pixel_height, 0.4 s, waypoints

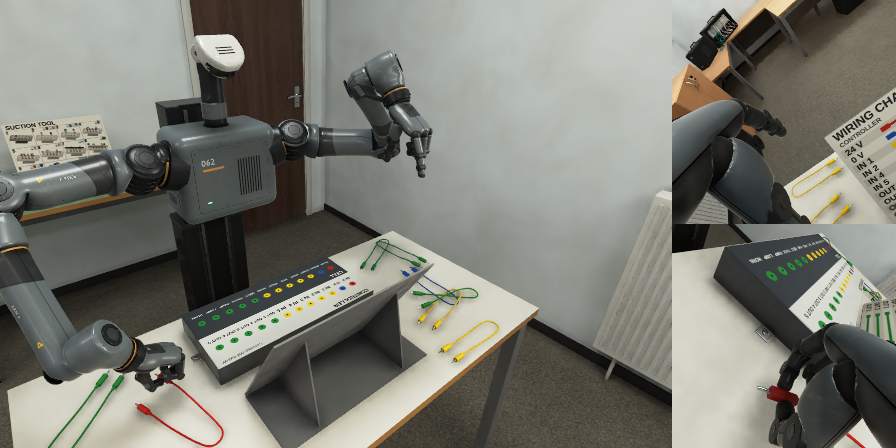R -359 727 624, 0 100 0, 68 0 74, 1, tips 17 33 107, 25 56 109, 6 45 65, -13 42 58. L 169 308 897, 0 100 0, -63 0 77, 71, tips 17 13 122, 29 -105 124, 6 -44 75, -13 -40 67. Base. Camera 763, 1 46 89, 100 -2 0

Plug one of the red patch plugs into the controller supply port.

R163372066500500500499t501503499i500497498m500499500r500500501 L405163455500500500499t500500500i500500500m500500500r500500500 B500500500
